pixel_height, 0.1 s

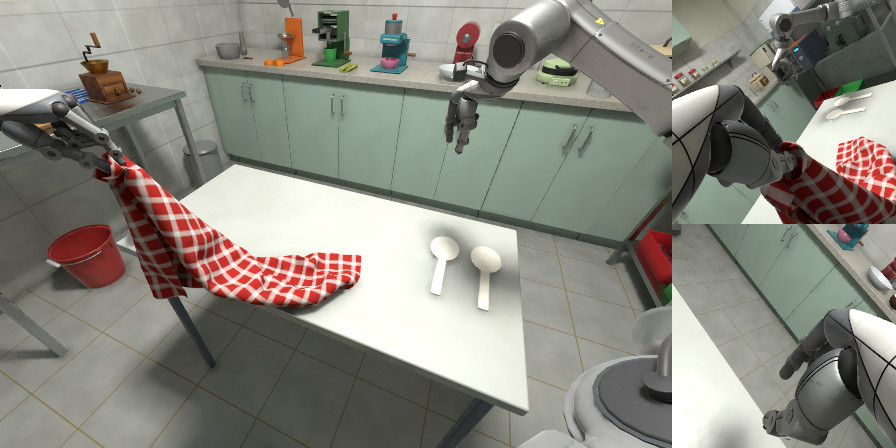R 263 263 611, 0 100 0, -2 0 100, 23, tips 14 24 134, 16 78 136, 7 47 80, -11 43 72. L -353 210 395, 40 90 16, -84 43 -33, 0, tips 20 -57 131, 16 -72 135, 7 -49 68, -11 -46 60. Head -21 39. Camera 533, 0 63 77, 100 0 0

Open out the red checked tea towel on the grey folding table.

R453141271t500499500i500500500m500500500r500500499 L104165323500500500501t504468478i508543479r500501501
